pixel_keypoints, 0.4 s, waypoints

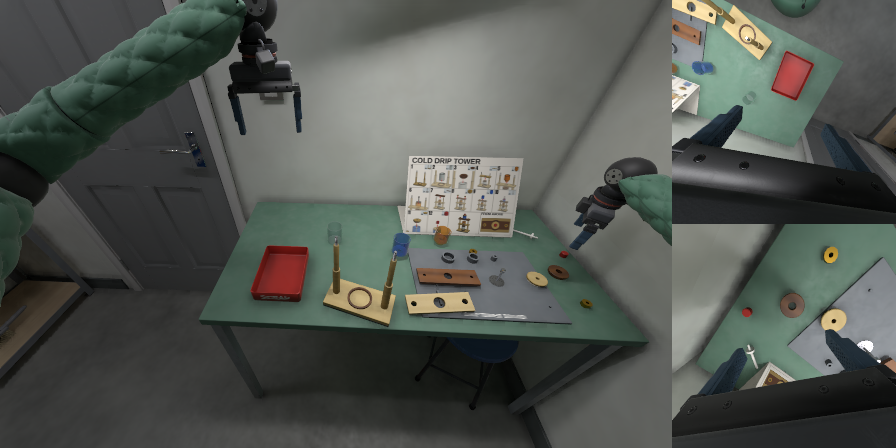R 738 29 785, 3 72 69, -62 56 -55, 110. L -143 -212 563, 0 77 64, -99 8 -9, 110. Base. Camera 689, 0 -77 -64

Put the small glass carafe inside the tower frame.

R770477499745508494742543488 L424259500 B500500500
